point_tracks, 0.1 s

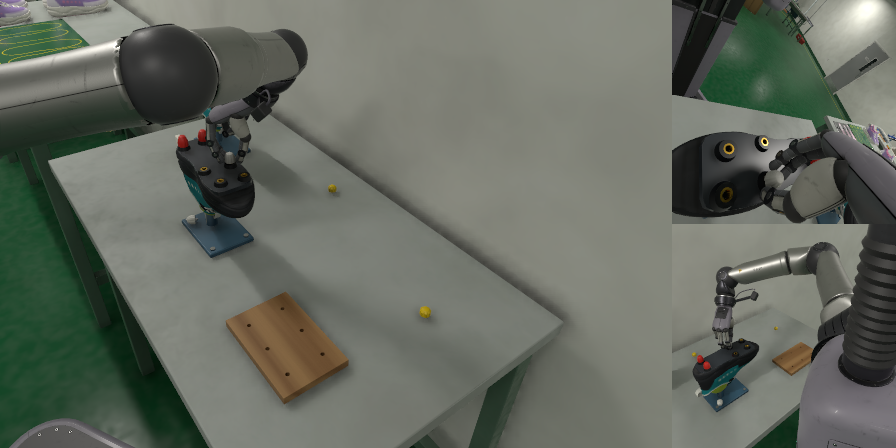R -176 -114 858, -2 80 60, -96 -19 22, 16, tips 13 24 104, 21 53 106, 5 54 106, -9 35 47. Base. Camera 619, 2 -80 -61
0: (221.5, 85.4, 0.786)
1: (239.5, 156.4, 0.854)
2: (219.5, 152.9, 0.862)
3: (0.013, 0.024, 0.104)
4: (0.021, 0.053, 0.106)
5: (0.005, 0.054, 0.106)
6: (-0.009, 0.035, 0.047)
base: (0.000, 0.000, 0.000)

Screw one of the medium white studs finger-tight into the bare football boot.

0: (220.7, 85.3, 0.787)
1: (241.7, 152.6, 0.865)
2: (214.8, 156.3, 0.853)
3: (0.013, 0.022, 0.104)
4: (0.021, 0.059, 0.105)
5: (0.005, 0.059, 0.105)
6: (-0.009, 0.034, 0.052)
